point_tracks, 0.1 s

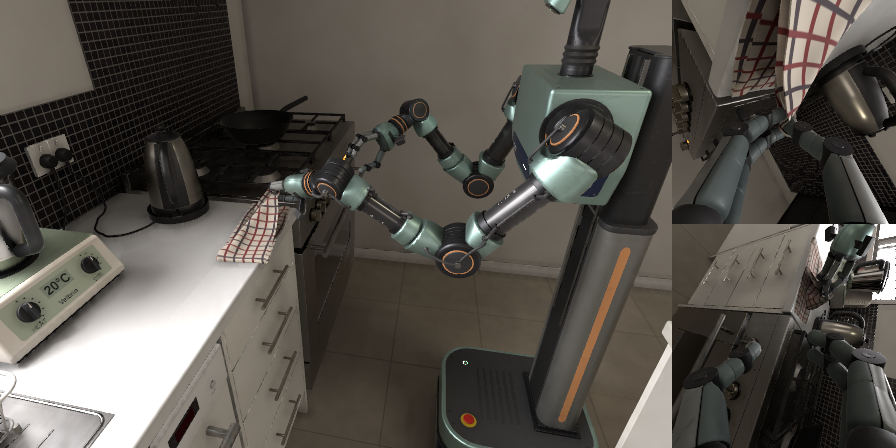R 67 -188 1217, -73 67 -12, -46 -62 -64, 52, tips 0 -35 146, 12 34 147, -12 34 147. L -152 -83 1072, -63 7 77, -76 -24 -60, 0, tips 0 6 146, 12 -3 148, -12 -5 147. Camera 1432, -2 -87 -49
0: (386.3, 134.1, 1.232)
1: (362.4, 168.4, 1.240)
2: (352.2, 151.1, 1.194)
3: (0.000, -0.035, 0.146)
4: (0.012, 0.034, 0.147)
5: (-0.012, 0.034, 0.147)
10: (303.5, 185.2, 0.980)
11: (274.0, 190.4, 1.066)
12: (280.5, 192.6, 1.078)
13: (0.000, 0.006, 0.146)
14: (0.012, -0.003, 0.148)
15: (-0.012, -0.005, 0.147)

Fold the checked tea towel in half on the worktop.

0: (386.3, 134.1, 1.232)
1: (362.4, 168.4, 1.241)
2: (352.2, 151.0, 1.194)
13: (0.000, -0.026, 0.124)
14: (0.012, 0.024, 0.131)
15: (-0.012, 0.022, 0.132)
